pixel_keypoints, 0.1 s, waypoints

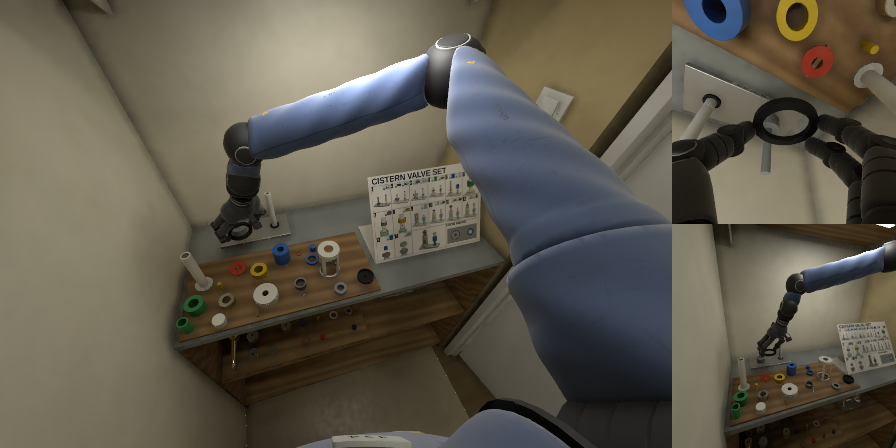R -312 11 820, -35 44 83, -72 43 -54, 65, tips 0 -45 174, 15 48 176, -15 37 174. Camera 1547, 0 -71 -70

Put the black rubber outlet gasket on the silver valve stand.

R398453521406475513387489522t500508499i500488498m500500500
